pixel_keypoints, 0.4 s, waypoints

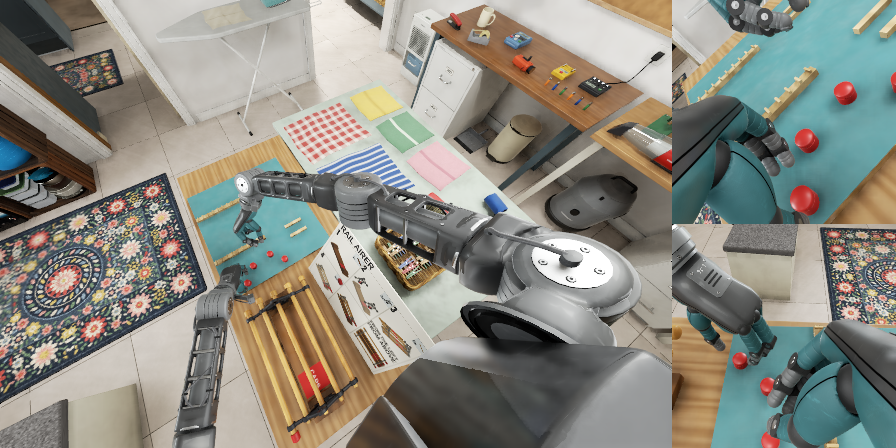R -272 60 780, 36 70 62, -92 36 12, 5, tips 15 37 124, 23 57 125, 6 57 125, -10 40 66. L -329 205 805, 0 43 90, 28 87 -41, 42, tips 15 -18 124, 24 -75 125, 6 -76 125, -10 -40 66. Base. Camera 1733, 0 -42 -91

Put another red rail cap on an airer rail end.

R400487500426522499417527501t500500500m500500499r500500500 L398576534412596533410576527t500500500i500501500m500500500r500500500 B501499500
